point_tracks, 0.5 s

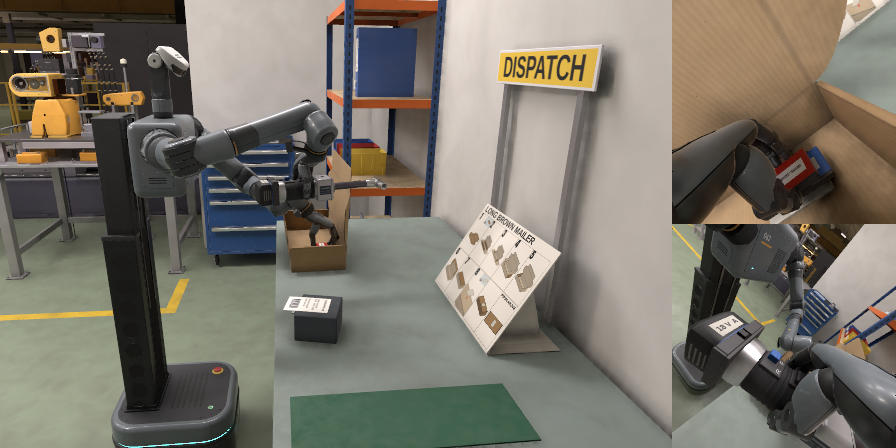R -95 -92 1403, -1 95 32, -37 -30 88, 43, tips 17 20 123, 27 79 124, 6 80 125, -16 88 121. L -44 80 1748, 0 95 32, -99 5 -16, 40, tips 17 -16 124, 26 -72 125, 6 -72 125, -15 -72 121. Base. Camera 1522, 1 -95 -31
0: (302.2, 150.5, 1.365)
1: (305.9, 194.1, 1.375)
2: (299.2, 188.9, 1.431)
3: (0.017, 0.020, 0.123)
4: (0.027, 0.079, 0.124)
5: (0.006, 0.080, 0.125)
6: (-0.016, 0.088, 0.121)
10: (322.6, 213.7, 1.709)
11: (314.6, 245.6, 1.743)
12: (330.9, 244.6, 1.753)
13: (0.017, -0.016, 0.124)
14: (0.026, -0.072, 0.125)
15: (0.006, -0.072, 0.125)
16: (-0.015, -0.072, 0.121)
base: (0.000, 0.000, 0.000)

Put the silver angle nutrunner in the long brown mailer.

0: (301.5, 148.5, 1.364)
1: (304.4, 191.5, 1.381)
2: (299.4, 187.5, 1.423)
3: (0.019, 0.050, 0.114)
4: (0.026, 0.062, 0.121)
5: (0.006, 0.069, 0.122)
6: (-0.018, 0.084, 0.121)
10: (322.1, 213.4, 1.709)
11: (313.4, 245.4, 1.743)
12: (331.2, 244.3, 1.753)
13: (0.017, -0.012, 0.124)
14: (0.026, -0.074, 0.125)
15: (0.006, -0.076, 0.125)
16: (-0.015, -0.075, 0.121)
